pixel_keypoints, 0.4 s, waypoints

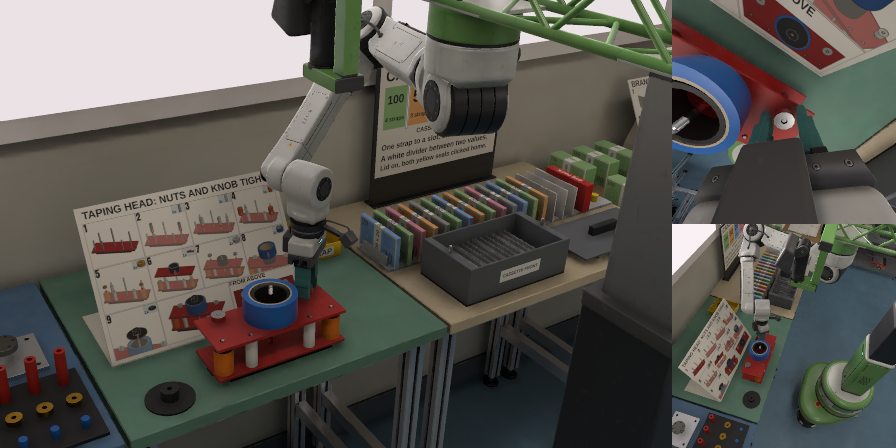R -59 124 1574, -4 89 46, 27 -43 86, 36. Base. Camera 931, 4 -89 -46

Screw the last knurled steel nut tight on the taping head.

R470512499469596509469588490 B500500500
